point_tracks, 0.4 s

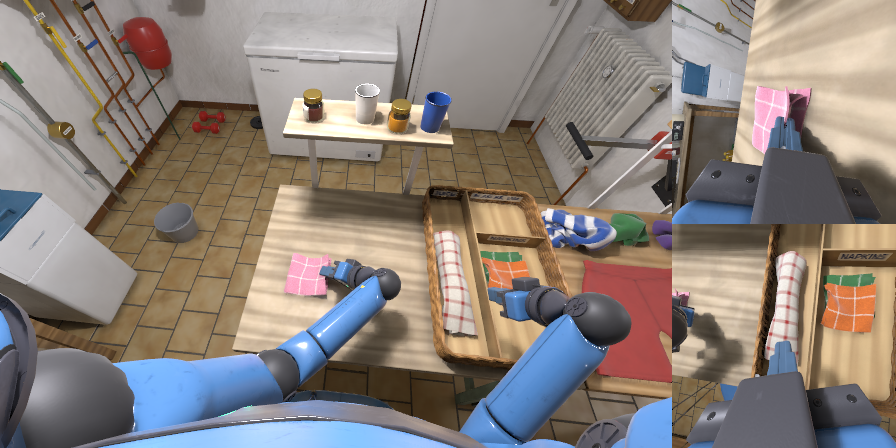R 357 158 654, -13 8 99, 98 -12 14, 0. L -31 142 867, -67 -1 75, 64 50 58, 2. Base. Head 6 54. Camera 818, 0 -58 -81
0: (537.9, 303.8, 0.536)
1: (490.2, 294.1, 0.653)
2: (498.3, 292.8, 0.656)
10: (353.5, 276.8, 0.778)
11: (327.1, 272.4, 0.874)
12: (322.2, 269.3, 0.861)
base: (0.000, 0.000, 0.000)
head: (0.100, 0.946)

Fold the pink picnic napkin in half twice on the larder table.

0: (537.9, 303.8, 0.536)
1: (489.5, 294.2, 0.653)
2: (498.9, 292.6, 0.656)
10: (353.5, 276.8, 0.778)
11: (328.5, 273.2, 0.877)
12: (320.8, 268.5, 0.858)
